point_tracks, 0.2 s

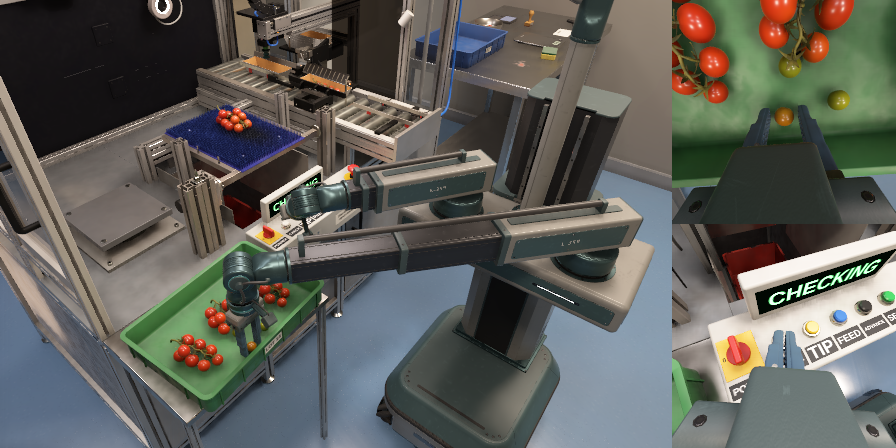R -141 -25 1376, -28 11 95, 92 -23 30, 1. L -200 284 1110, -1 78 63, 57 -51 64, 33. Camera 935, 0 -78 -62
0: (294.7, 208.6, 1.262)
1: (282.8, 215.3, 1.373)
2: (289.8, 213.6, 1.379)
10: (244.0, 310.0, 1.035)
11: (257.4, 336.5, 1.127)
12: (241.8, 351.8, 1.093)

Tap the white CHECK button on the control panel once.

0: (295.4, 209.3, 1.255)
1: (277.7, 216.1, 1.361)
2: (295.6, 211.8, 1.378)
10: (244.0, 309.9, 1.035)
11: (257.3, 336.4, 1.127)
12: (241.7, 351.7, 1.093)
